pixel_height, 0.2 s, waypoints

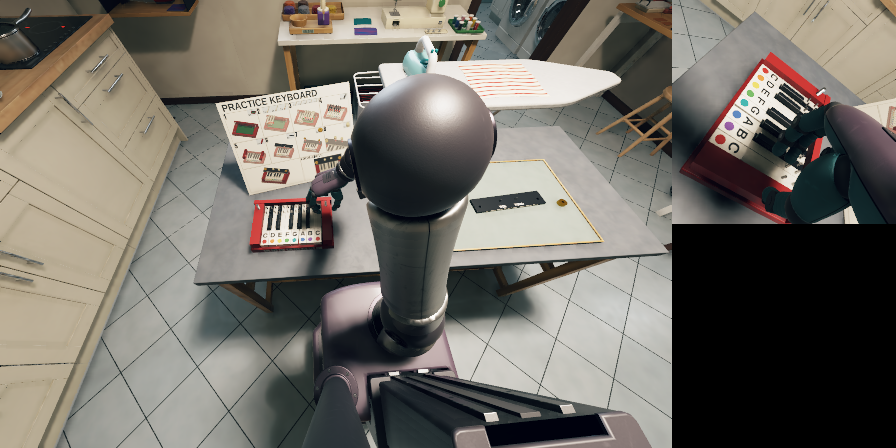R -29 551 373, 0 100 -3, -100 0 -6, 32, tips 15 23 124, 24 69 125, 6 70 125, -10 41 65, -21 39 59. Base. Head -4 60. Camera 666, 0 87 50, 100 0 0

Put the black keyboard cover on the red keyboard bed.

R332206114500506500529t500484500i500517500m500516500r500500500l500500499
